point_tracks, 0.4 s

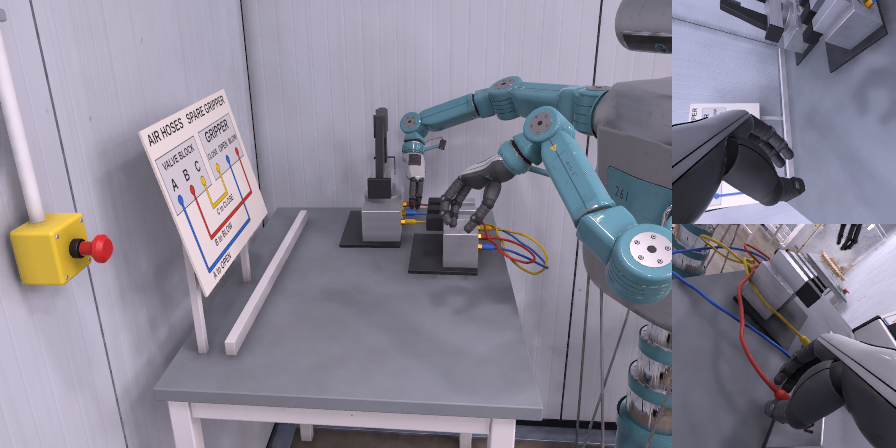R 227 -62 1750, 0 93 37, -14 37 -92, 21, tips 15 29 124, 21 65 125, 4 65 126. L 230 -3 1132, -42 91 -2, 59 26 -76, 26, tips 15 -26 125, 21 -68 125, 4 -67 125. Base. Camera 1520, -5 -93 -36
0: (416.9, 160.5, 1.706)
1: (414.9, 198.8, 1.769)
2: (414.6, 203.7, 1.731)
3: (0.015, 0.029, 0.124)
4: (0.021, 0.065, 0.125)
5: (0.004, 0.065, 0.126)
10: (486.9, 162.4, 1.134)
11: (469.4, 224.7, 1.115)
12: (450.7, 218.3, 1.150)
13: (0.015, -0.026, 0.125)
14: (0.021, -0.068, 0.125)
15: (0.004, -0.067, 0.125)
base: (0.000, 0.000, 0.000)

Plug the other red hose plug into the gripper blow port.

0: (417.9, 158.4, 1.704)
1: (415.1, 196.6, 1.769)
2: (414.8, 201.9, 1.726)
3: (0.015, 0.026, 0.124)
4: (0.021, 0.067, 0.125)
5: (0.004, 0.068, 0.125)
10: (486.8, 162.5, 1.134)
11: (469.2, 224.8, 1.115)
12: (450.7, 218.4, 1.150)
13: (0.015, -0.027, 0.124)
14: (0.021, -0.067, 0.125)
